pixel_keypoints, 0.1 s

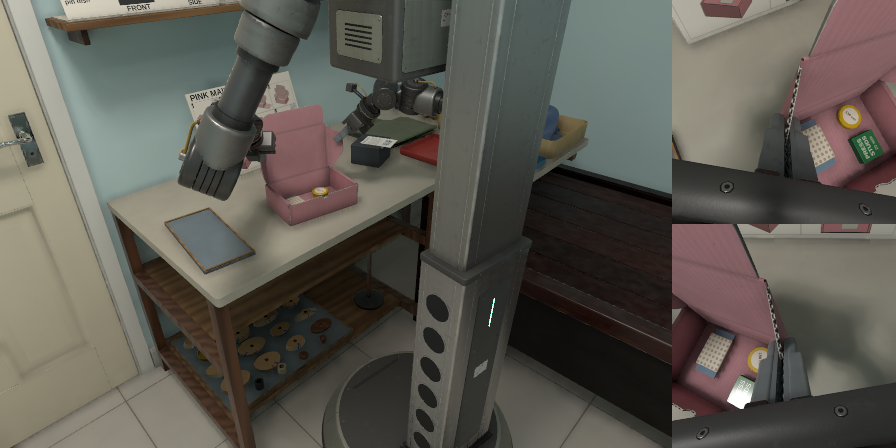R 9 -265 1408, -62 48 62, 42 -46 78, 3. L -211 -188 1295, 6 25 97, 100 -2 -5, 3. Base. Camera 676, -3 -86 -52

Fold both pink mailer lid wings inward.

R526341484498376491504371495 L426377497435401500424402496 B500500500
